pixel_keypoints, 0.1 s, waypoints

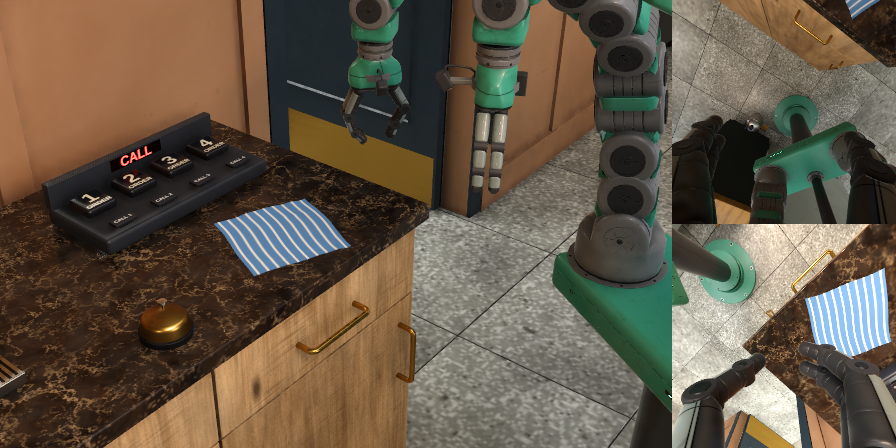R 70 -167 1605, 2 85 53, -98 11 -14, 36, tips 0 -29 145, 12 24 146, -12 24 146. L 221 -96 1281, 1 85 53, 20 -52 83, 126, tips 0 75 145, 12 -74 147, -12 -74 147. Camera 907, -1 -85 -53

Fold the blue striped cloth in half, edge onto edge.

R527281498543371497509374499t500500501i500504501m500504501 L658284500653367500648436500
